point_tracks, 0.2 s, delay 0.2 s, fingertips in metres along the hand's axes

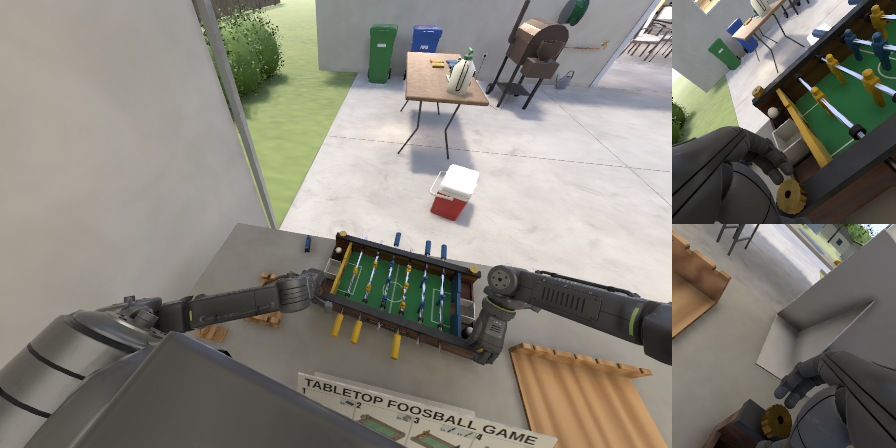R 369 317 579, -1 66 75, -40 68 -61, 38, tips 13 14 104, 20 65 105, 5 64 105, -9 34 55, -18 33 50. L -54 202 679, 1 67 74, -27 72 -64, 38, tips 12 -14 104, 20 -65 105, 5 -65 105, -9 -33 56, -18 -33 50. Base. Camera 746, 0 -66 -75
0: (504.6, 331.6, 0.489)
1: (478.1, 334.6, 0.596)
2: (477.8, 357.4, 0.561)
3 thumb: (0.013, 0.014, 0.104)
4 index: (0.020, 0.065, 0.105)
5 middle: (0.005, 0.064, 0.105)
6 ring: (-0.009, 0.034, 0.055)
7 little: (-0.018, 0.033, 0.050)
10: (314.1, 269.2, 0.590)
11: (314.0, 298.6, 0.661)
12: (320.2, 281.0, 0.698)
13 thumb: (0.012, -0.014, 0.104)
14 index: (0.020, -0.065, 0.105)
15 middle: (0.005, -0.065, 0.105)
16 ring: (-0.009, -0.033, 0.056)
17 little: (-0.018, -0.033, 0.050)
base: (0.000, 0.000, 0.000)

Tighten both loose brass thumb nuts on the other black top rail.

0: (504.9, 331.7, 0.489)
1: (476.4, 334.0, 0.598)
2: (480.0, 358.3, 0.560)
5 middle: (0.005, 0.065, 0.105)
10: (315.5, 269.8, 0.589)
11: (317.1, 299.0, 0.660)
12: (319.4, 280.8, 0.698)
14 index: (0.019, -0.066, 0.105)
16 ring: (-0.009, -0.034, 0.055)
17 little: (-0.018, -0.033, 0.049)
